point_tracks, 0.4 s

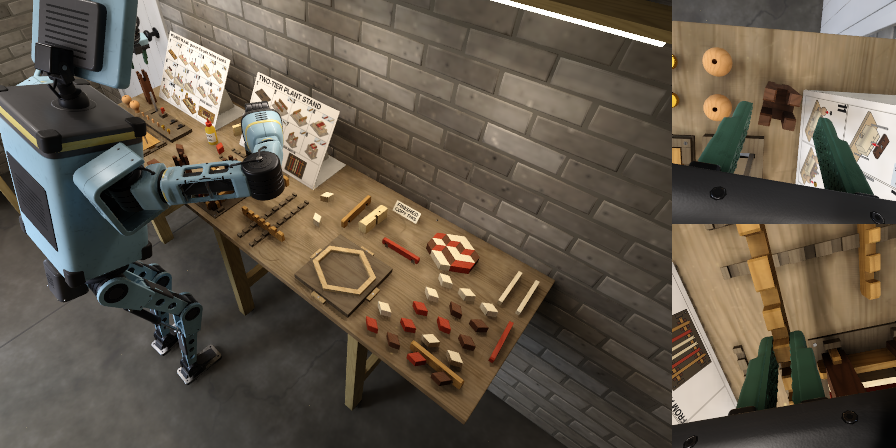R -236 -193 1427, 0 68 74, -66 56 -51, 12. L -859 -701 1835, -17 50 85, 77 -47 43, 52. Base. Camera 1076, 0 -67 -74
0: (260.8, 136.8, 1.339)
1: (268.9, 163.8, 1.435)
2: (262.0, 168.4, 1.419)
10: (131.2, 38.0, 1.733)
11: (145.7, 59.6, 1.850)
12: (129.8, 64.6, 1.819)
base: (0.000, 0.000, 0.000)

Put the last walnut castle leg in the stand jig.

0: (260.8, 136.8, 1.339)
1: (267.6, 164.6, 1.432)
2: (263.2, 167.5, 1.422)
10: (135.6, 50.8, 1.775)
11: (149.6, 71.1, 1.892)
12: (134.0, 76.3, 1.861)
